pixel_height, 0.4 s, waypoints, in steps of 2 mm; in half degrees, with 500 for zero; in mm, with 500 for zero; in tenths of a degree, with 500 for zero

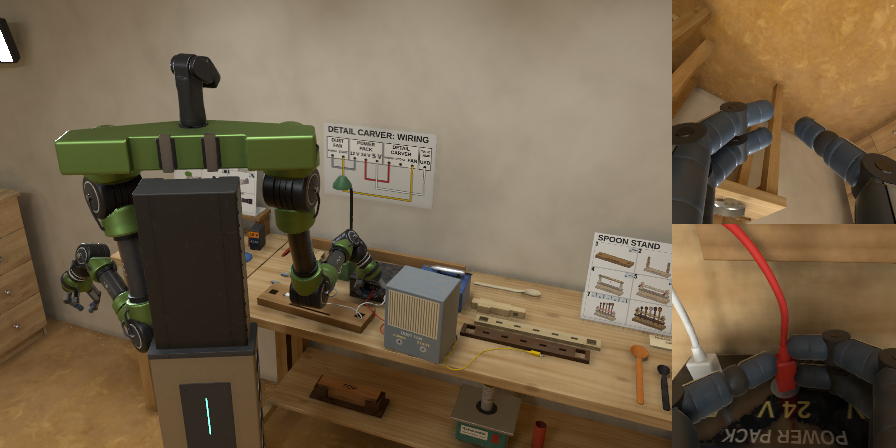R 121 1146 1867, 11 99 11, -93 6 36, 6, tips 0 -12 129, 12 10 130, -12 13 131. L -798 1043 1650, -5 95 31, -99 0 -15, 15, tips 0 17 145, 12 -16 146, -12 -16 146. Base. Camera 2030, 0 42 91, 100 0 0

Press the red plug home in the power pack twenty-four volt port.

R371296442500500500494t500505496i500498498m500495497 L085306494500500500501t500500500i500500500m500500500 B500500500
